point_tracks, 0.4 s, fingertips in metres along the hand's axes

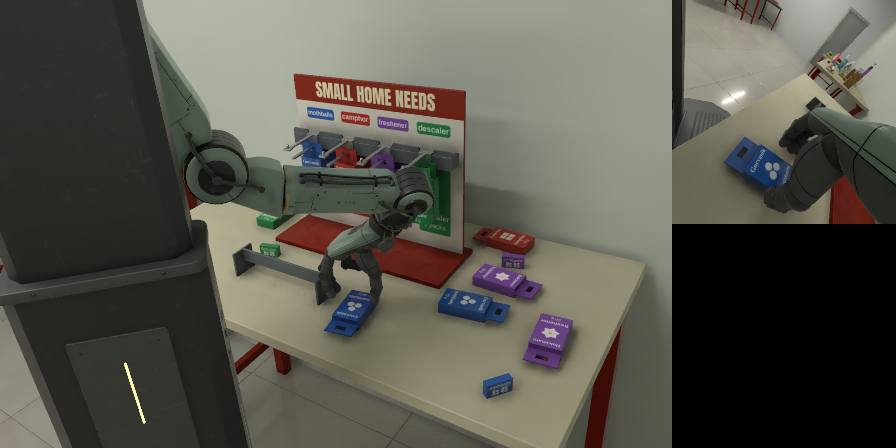R 35 136 1233, 9 88 47, -89 -14 43, 69, tips 19 12 149, 31 100 150, 8 100 150, -13 49 79. Base. Camera 1522, -9 -88 -47
0: (347.6, 239.1, 1.176)
1: (372.7, 295.2, 1.214)
2: (332.5, 286.7, 1.252)
3 thumb: (0.019, 0.012, 0.149)
4 index: (0.031, 0.100, 0.150)
5 middle: (0.008, 0.100, 0.150)
6 ring: (-0.013, 0.049, 0.079)
base: (0.000, 0.000, 0.000)

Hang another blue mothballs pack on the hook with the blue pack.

0: (347.3, 243.9, 1.182)
1: (372.2, 299.6, 1.220)
2: (332.3, 291.0, 1.258)
4 index: (0.031, 0.099, 0.150)
5 middle: (0.008, 0.099, 0.150)
